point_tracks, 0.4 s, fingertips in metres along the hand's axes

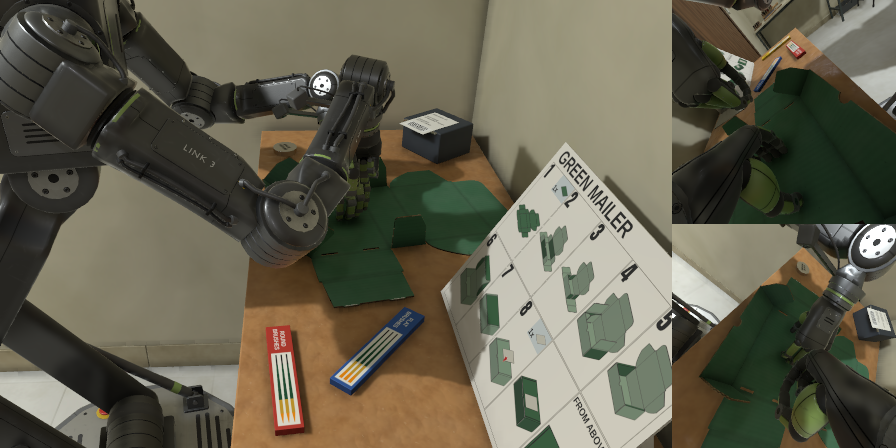R 22 -40 1069, 1 99 17, -7 -16 98, 0, tips 17 41 106, 19 50 107, 7 45 63, -10 43 56, -22 42 51. L 1 -38 1214, -1 85 52, -29 -50 81, 59, tips 15 -10 125, 21 -84 125, 4 -86 126, -12 -85 122, -28 -87 109. Base. Camera 1422, 2 -85 -52
0: (347.7, 128.5, 1.049)
1: (348.4, 200.2, 1.059)
2: (347.3, 198.7, 1.079)
3 thumb: (0.017, 0.041, 0.106)
4 index: (0.019, 0.050, 0.107)
5 middle: (0.007, 0.045, 0.063)
6 ring: (-0.010, 0.043, 0.056)
7 little: (-0.022, 0.042, 0.051)
10: (336.2, 146.9, 1.151)
11: (329.8, 194.0, 1.246)
12: (341.6, 213.5, 1.182)
13 thumb: (0.015, -0.010, 0.125)
14 index: (0.021, -0.084, 0.125)
15 middle: (0.004, -0.086, 0.126)
16 ring: (-0.012, -0.085, 0.122)
17 little: (-0.028, -0.087, 0.109)
base: (0.000, 0.000, 0.000)

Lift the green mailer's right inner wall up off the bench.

0: (359.4, 145.6, 0.961)
1: (357.6, 218.1, 1.007)
2: (356.4, 212.5, 1.025)
3 thumb: (0.020, 0.059, 0.094)
4 index: (0.023, 0.034, 0.095)
7 little: (-0.021, 0.041, 0.051)
10: (335.7, 152.2, 1.155)
11: (328.8, 198.5, 1.250)
12: (340.6, 218.7, 1.185)
13 thumb: (0.013, -0.010, 0.125)
15 middle: (0.004, -0.087, 0.127)
16 ring: (-0.012, -0.085, 0.121)
17 little: (-0.027, -0.087, 0.109)
base: (0.000, 0.000, 0.001)
